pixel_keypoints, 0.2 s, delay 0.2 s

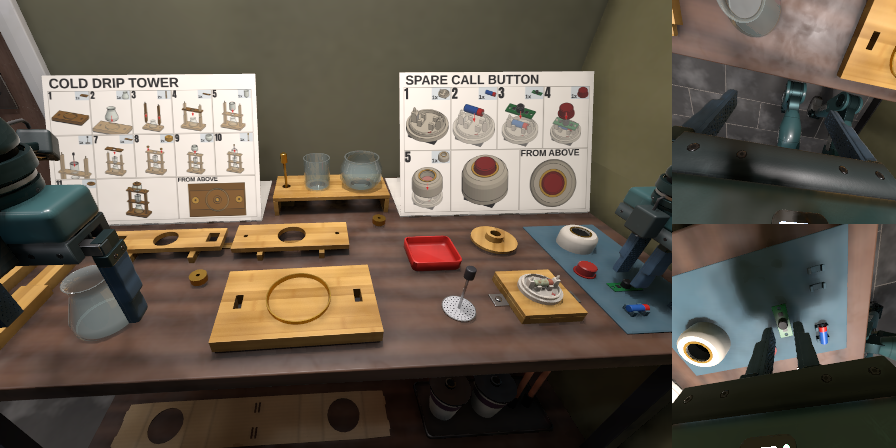R 457 74 478, 0 83 56, 5 56 -83, 24. L -254 81 296, 0 83 56, 100 -3 4, 110. Base. Camera 364, 0 -83 -56

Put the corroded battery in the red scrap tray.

R822447452764541460788570456 L159460500 B500500500
